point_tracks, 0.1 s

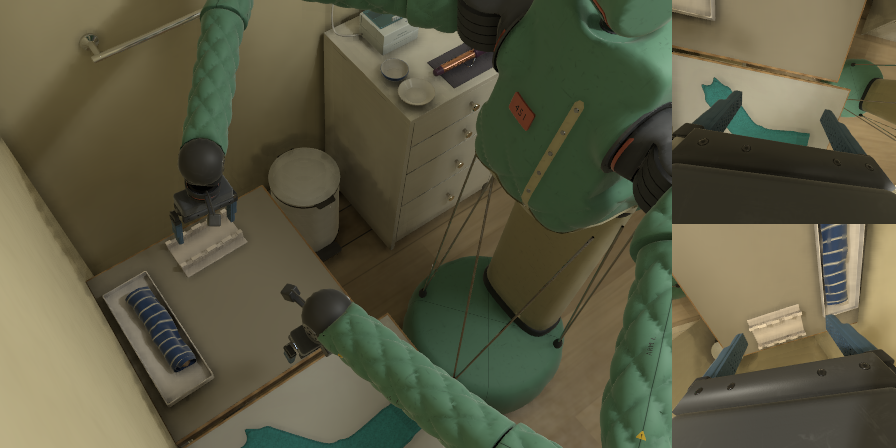R -278 5 1408, -12 58 80, -82 39 -41, 110. L -38 227 1283, -12 37 92, 83 -47 29, 110. Base. Camera 2224, 0 -53 -85
0: (202.4, 190.2, 1.311)
1: (231.5, 213.7, 1.434)
2: (176.4, 237.6, 1.381)
10: (321.8, 326.2, 1.172)
11: (343.4, 322.9, 1.302)
12: (286.9, 357.6, 1.264)
base: (0.000, 0.000, 0.000)

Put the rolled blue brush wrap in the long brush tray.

done
